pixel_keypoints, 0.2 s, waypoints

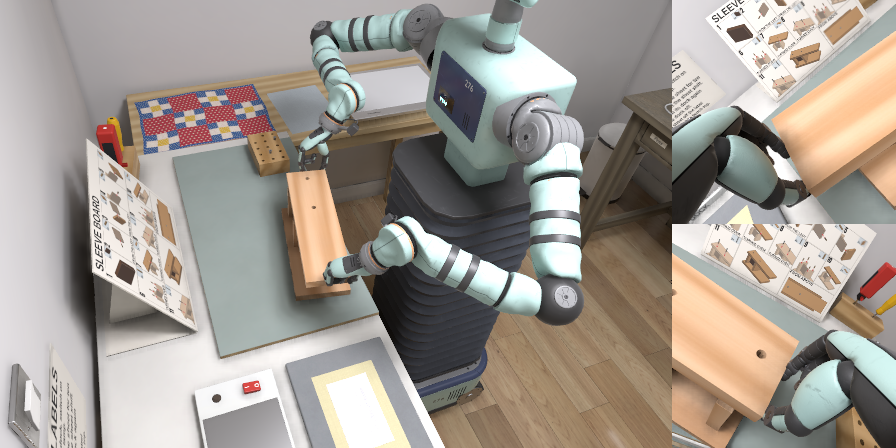R -56 -138 1354, 6 86 51, -99 13 -10, 17, tips 9 20 103, 11 64 105, 5 36 61. L 10 119 1099, -9 51 86, 98 -10 16, 16, tips 12 -19 104, 12 -60 105, 5 -36 62. Base. Camera 1867, 5 -71 -70

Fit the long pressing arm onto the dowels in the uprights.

R474356499484421498472423498t504498501i502495500m500500501 L510541506510579506496581507t511498500i504500500m500500501 B500500499
